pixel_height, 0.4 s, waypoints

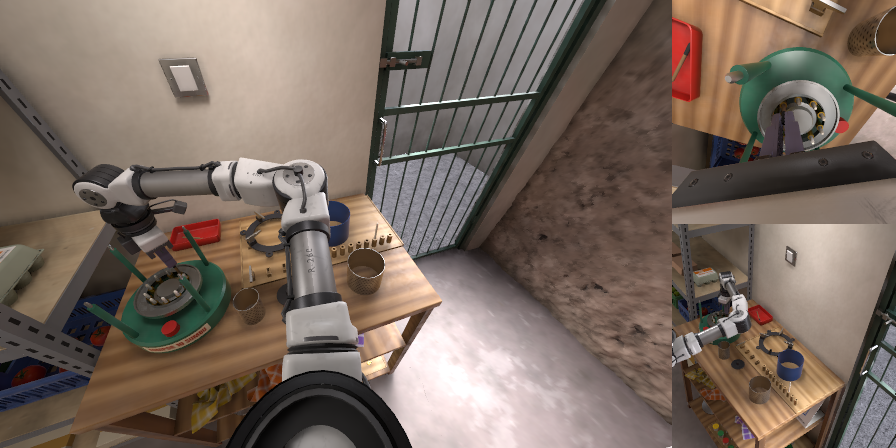R -422 454 350, 0 100 1, 79 1 -62, 5. Base. Camera 615, 0 68 73, 100 0 0

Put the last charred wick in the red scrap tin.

R148229261500501500495 B500500500
